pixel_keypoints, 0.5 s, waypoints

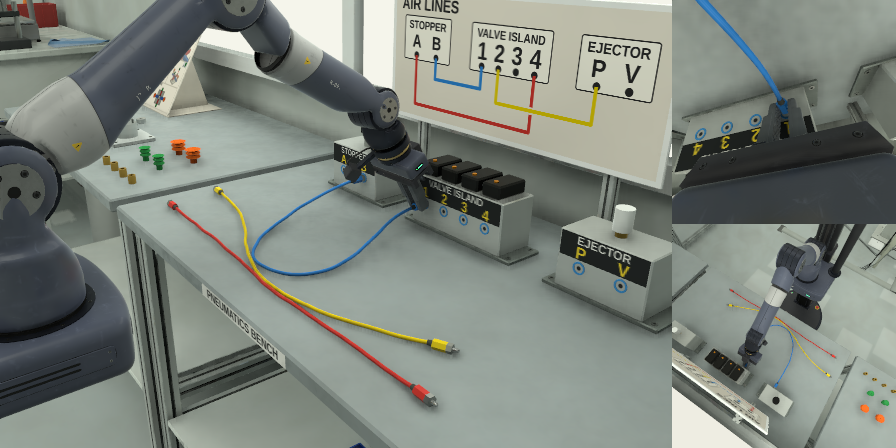R 153 -42 1247, 41 69 60, -59 -31 75, 14. Base. Camera 505, -1 -92 -39

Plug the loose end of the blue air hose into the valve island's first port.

R557393498587470495571461502 B500500500
